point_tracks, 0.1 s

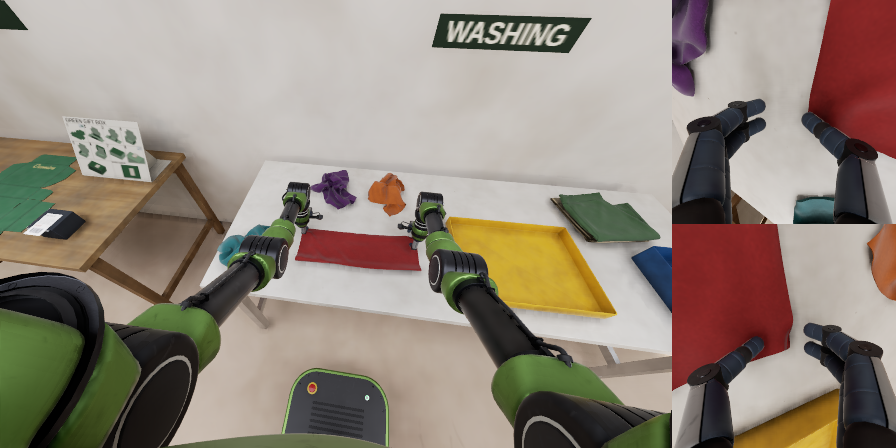R 330 59 1006, 5 30 95, 14 -95 29, 44, tips 0 -31 146, 12 30 146, -12 30 147. L -131 -10 1060, 6 17 98, -12 98 -16, 39, tips 0 28 146, 12 -28 147, -12 -27 146. Base. Head 8 52. Camera 861, 0 -61 -79
0: (419.0, 228.9, 0.892)
1: (410.5, 243.6, 0.997)
2: (411.1, 229.4, 1.015)
3: (0.000, -0.031, 0.146)
4: (0.012, 0.030, 0.146)
5: (-0.012, 0.030, 0.147)
10: (301.0, 215.6, 0.942)
11: (305.5, 227.2, 1.055)
12: (307.3, 214.5, 1.065)
13: (0.000, 0.028, 0.146)
14: (0.012, -0.028, 0.147)
15: (-0.012, -0.027, 0.146)
base: (0.000, 0.000, 0.000)
head: (0.140, 0.907)

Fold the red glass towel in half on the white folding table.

0: (418.9, 228.8, 0.892)
1: (410.4, 243.5, 0.997)
2: (411.0, 229.4, 1.016)
5: (-0.012, 0.030, 0.146)
10: (300.9, 217.2, 0.942)
11: (305.2, 229.5, 1.055)
12: (307.3, 215.2, 1.066)
13: (0.000, 0.036, 0.147)
14: (0.012, -0.028, 0.146)
